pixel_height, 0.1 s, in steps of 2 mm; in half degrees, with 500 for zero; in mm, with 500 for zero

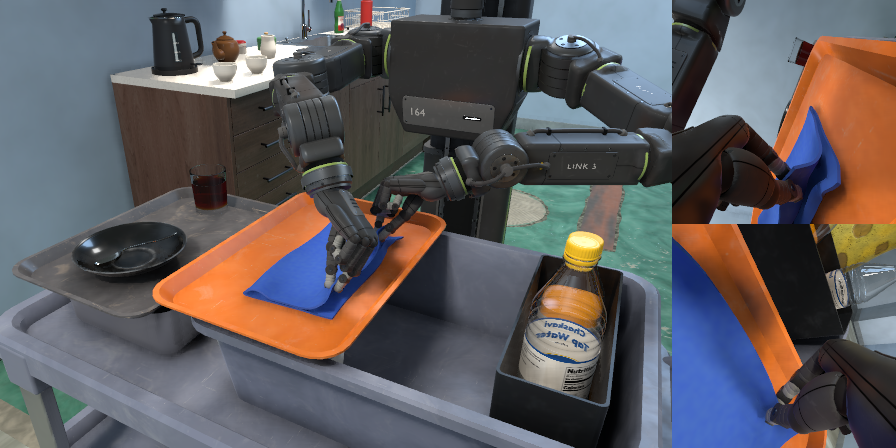R 0 361 579, -34 89 -29, 87 17 -47, 0, tips 12 33 106, 14 44 106, 6 38 53, -8 36 47, -18 35 43. L 66 359 719, -50 81 -30, 83 34 -45, 0, tips 12 -33 106, 14 -43 105, 5 -38 53, -8 -36 47, -18 -35 43. Camera 1291, 0 43 90, 100 0 0

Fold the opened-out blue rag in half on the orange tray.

R335281465500500500500t503527488i504475487m500500500r500499501l500500500 L379230466500500499500t504472487i505525486m500500500r500500500l500500500
